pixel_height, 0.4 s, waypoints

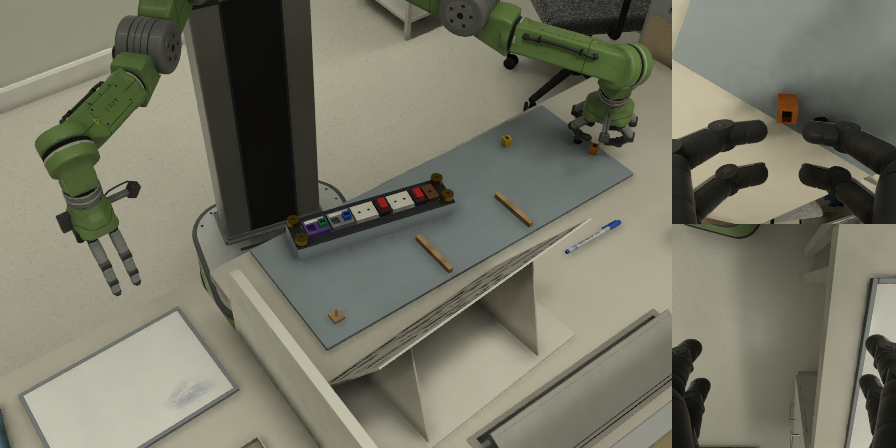R -420 1036 868, 0 100 0, 60 0 -80, 126, tips 18 -74 147, 18 74 147, -18 74 147, -18 -74 147. L 534 1086 1231, 11 94 32, -95 0 32, 23, tips 19 20 131, 18 -20 130, -18 -20 130, -18 20 130. Base. Camera 1129, -1 74 67, 100 2 0

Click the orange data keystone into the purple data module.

R106256092500500500500i500500500m500500500r500500500 L595139029500505499499i500500500m500500500r500499500
